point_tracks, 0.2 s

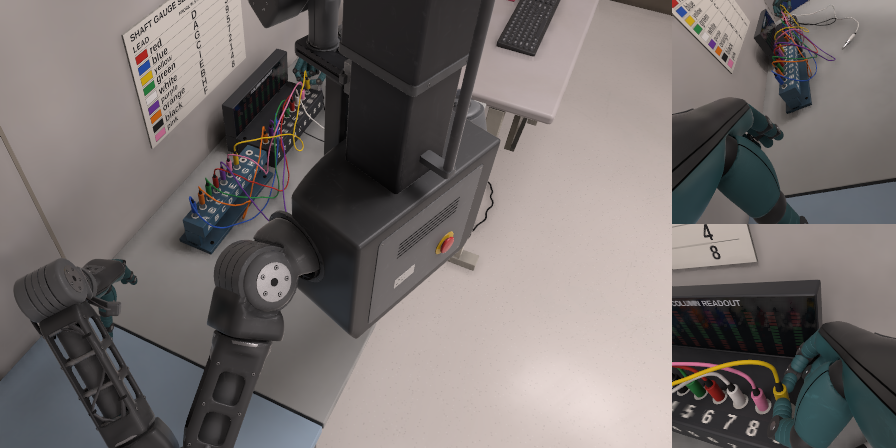R -82 -395 1741, -23 96 15, -91 -27 32, 2, tips 18 34 107, 20 57 109, 6 45 63, -10 43 56. L -383 145 1073, -3 66 75, -10 75 -66, 96, tips 15 12 123, 21 -106 124, 4 -106 125, -13 -107 122. Base. Camera 1148, 3 -65 -76
0: (315.8, 42.7, 1.723)
1: (309.7, 85.6, 1.737)
2: (302.8, 84.1, 1.744)
3: (0.018, 0.034, 0.107)
4: (0.020, 0.057, 0.109)
5: (0.006, 0.045, 0.063)
6: (-0.010, 0.043, 0.056)
10: (100.4, 263.7, 0.983)
11: (106.7, 333.5, 1.035)
12: (128.7, 278.4, 1.111)
13: (0.015, 0.012, 0.123)
14: (0.021, -0.106, 0.124)
15: (0.004, -0.106, 0.125)
16: (-0.013, -0.107, 0.122)
base: (0.000, 0.000, 0.000)

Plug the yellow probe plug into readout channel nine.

0: (315.7, 43.7, 1.726)
1: (309.3, 86.5, 1.740)
2: (303.1, 85.1, 1.746)
3: (0.019, 0.042, 0.103)
4: (0.020, 0.049, 0.104)
6: (-0.010, 0.044, 0.055)
10: (100.6, 263.7, 0.983)
11: (106.9, 333.4, 1.036)
12: (128.9, 278.3, 1.112)
